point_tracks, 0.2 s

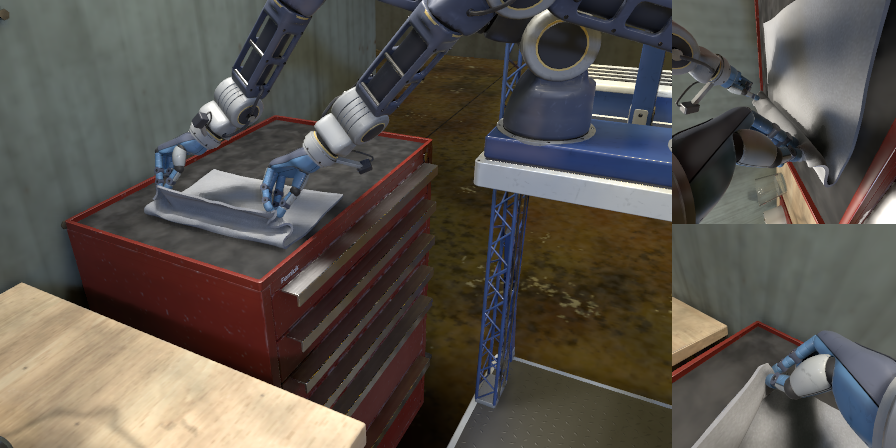R -329 -71 1143, -25 97 -8, -91 -20 37, 0, tips 13 30 104, 14 43 105, 5 38 53, -9 36 47. L -102 -25 1041, -34 94 -4, 79 26 -55, 0, tips 13 -33 105, 18 -45 106, 5 -44 106, -11 -38 103. Camera 518, -4 -88 -47
0: (178.5, 125.5, 1.152)
1: (166.0, 186.6, 1.139)
2: (157.5, 184.8, 1.147)
3: (0.013, 0.030, 0.104)
4: (0.014, 0.043, 0.105)
5: (0.005, 0.038, 0.053)
6: (-0.009, 0.036, 0.047)
10: (299.8, 143.5, 1.045)
11: (280.5, 209.9, 1.035)
12: (272.0, 207.0, 1.046)
13: (0.013, -0.033, 0.105)
14: (0.018, -0.045, 0.106)
15: (0.005, -0.044, 0.106)
16: (-0.011, -0.038, 0.103)

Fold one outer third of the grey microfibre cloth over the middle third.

0: (183.8, 131.9, 1.168)
1: (169.4, 191.5, 1.149)
2: (161.1, 189.6, 1.157)
3: (0.018, 0.066, 0.083)
4: (0.022, 0.007, 0.079)
5: (0.005, 0.037, 0.053)
6: (-0.009, 0.035, 0.047)
10: (304.4, 149.2, 1.062)
11: (283.7, 213.7, 1.047)
12: (275.0, 210.7, 1.058)
13: (0.018, -0.072, 0.081)
14: (0.015, -0.020, 0.093)
15: (0.004, -0.031, 0.098)
16: (-0.011, -0.039, 0.103)
